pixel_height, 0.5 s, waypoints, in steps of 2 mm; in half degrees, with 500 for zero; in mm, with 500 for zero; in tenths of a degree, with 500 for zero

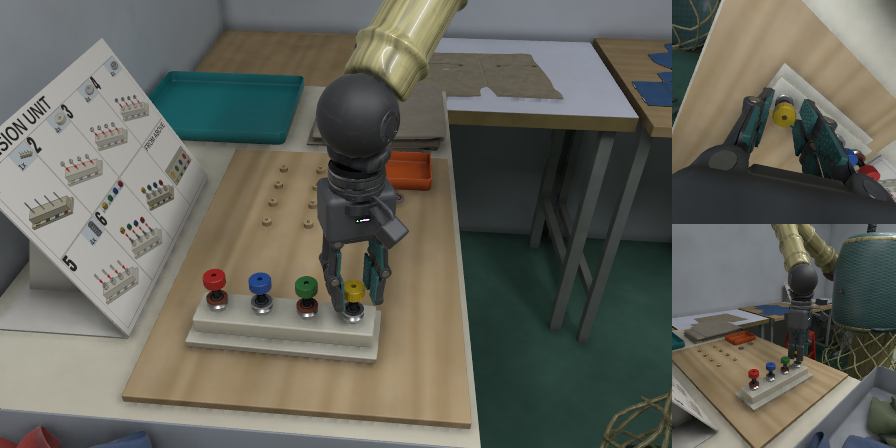R 22 521 600, 0 100 0, -97 0 -25, 36. Base. Camera 1426, 0 58 81, 100 0 0

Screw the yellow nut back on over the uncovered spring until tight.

R353284452500377500500 B500500500
